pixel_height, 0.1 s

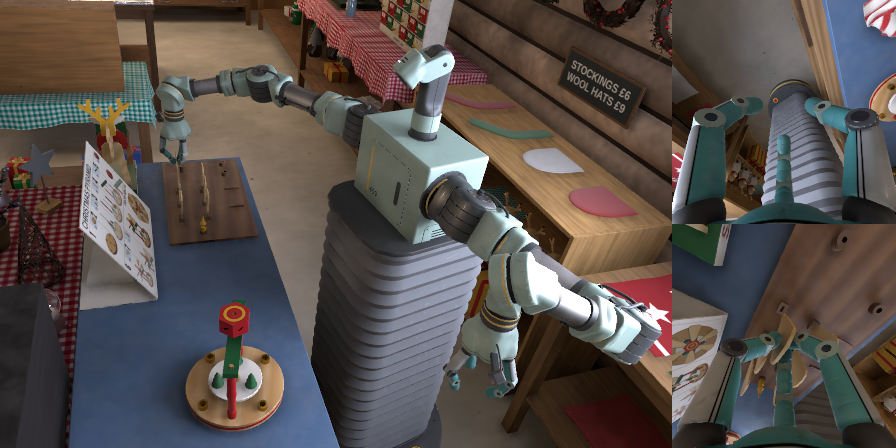R -424 926 1551, 0 100 0, 96 0 29, 0, tips 0 -11 146, 6 4 145, -5 4 145. L 321 756 610, -1 100 0, -93 -1 -38, 55, tips 0 36 147, 31 -18 147, -30 -18 147. Base. Camera 1066, 6 59 81, 99 -10 0

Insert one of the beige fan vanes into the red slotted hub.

R182155160494484493506t500516491i482489487m517489487 L472377310500500500499t500501499i499500499m500500499 B500500500
